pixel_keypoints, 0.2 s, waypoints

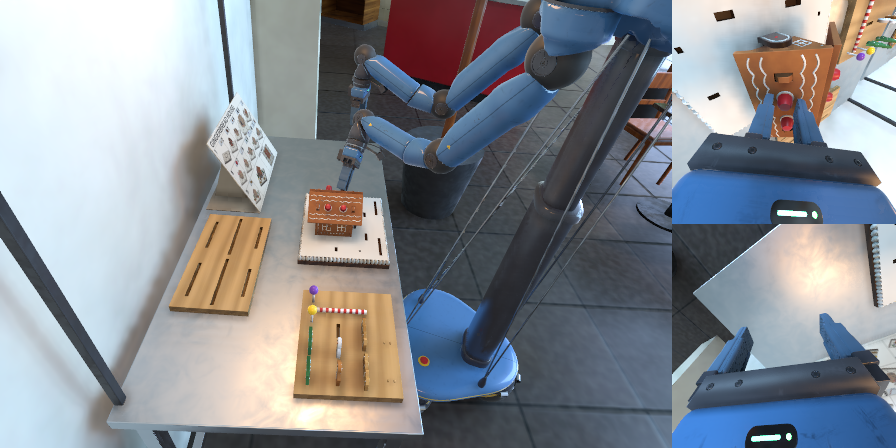R 85 -412 1471, -7 76 65, -33 59 -73, 94. L 23 -125 1266, -31 95 6, -22 -1 -98, 30. Base. Camera 872, 7 -76 -65

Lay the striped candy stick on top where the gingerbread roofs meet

R524293500 L518385499505437503508438496 B500500500
